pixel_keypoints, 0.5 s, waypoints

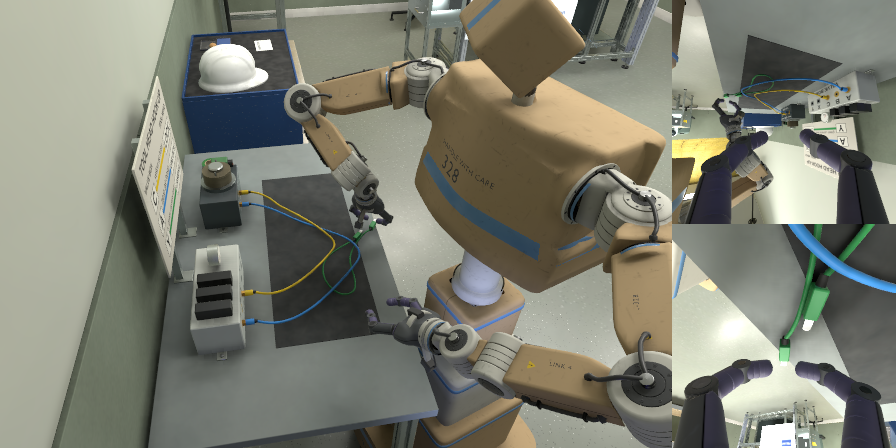R 109 -10 1450, 18 43 88, -91 -26 32, 22, tips 0 -20 130, 0 19 130. L 93 172 987, -50 -14 86, -83 38 -42, 36, tips 0 26 146, 0 -26 147. Base. Camera 975, -1 -75 -66

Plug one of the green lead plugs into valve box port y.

R530477516543508514527501516t500499500i500501500 L582654500533635499556615501i500500500
